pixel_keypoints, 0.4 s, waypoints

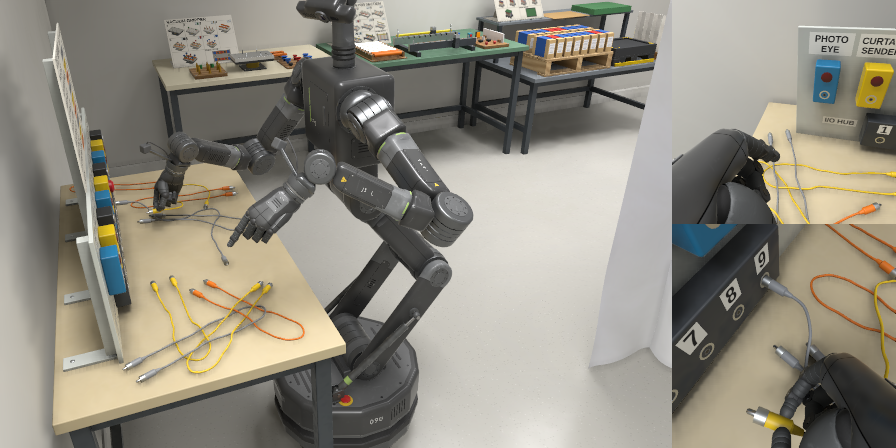R -539 -33 1769, -15 98 -11, -48 3 87, 2, tips 18 34 107, 19 57 109, 6 45 62, -10 43 56, -22 42 50. L -191 18 1309, -42 57 71, 62 -39 68, 72, tips 15 12 123, 15 -106 124, 6 -44 74, -10 -40 66, -21 -39 59. Base. Camera 880, -2 -88 -48

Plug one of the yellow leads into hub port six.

R316448476304506477305505473t501513493i503487492m500500500r499500500l501500500 L433463500428500498400522502t500500500i500500500m500500500r500500500l500500500 B500500500
